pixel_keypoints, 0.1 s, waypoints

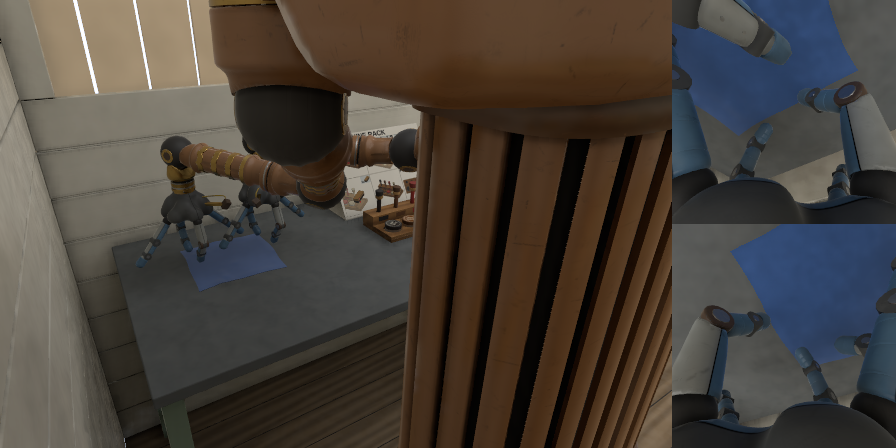R -212 28 1319, 1 91 42, -73 -28 62, 56, tips 0 -38 179, 146 0 157, 0 38 179, -146 0 158. L -396 75 1224, 1 91 42, 65 31 -69, 56, tips 0 38 179, 146 0 157, 0 -37 179, -144 0 160. Base. Camera 640, -1 -91 -42

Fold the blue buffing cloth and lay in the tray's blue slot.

R427475513438535512422523512t500500500i499500500m500500500r500500500 L354499514366564514355549514i500500499m500500500r496500497 B500500500
